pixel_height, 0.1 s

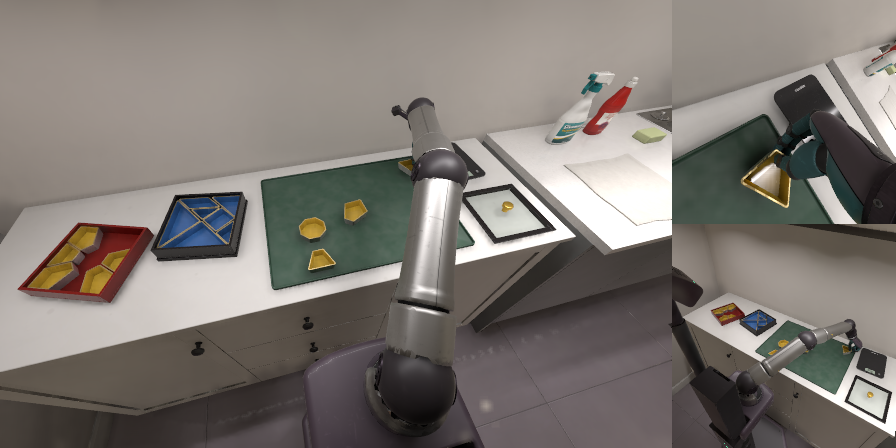R 294 609 795, -12 99 -10, 75 16 64, 0, tips 15 40 124, 23 53 125, 7 53 125, -10 40 64, -21 39 57. Base. Camera 652, 0 77 63, 100 0 0

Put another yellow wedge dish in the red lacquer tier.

R411152090500495500500t502521490i498489495m498490495r500500497l501500498
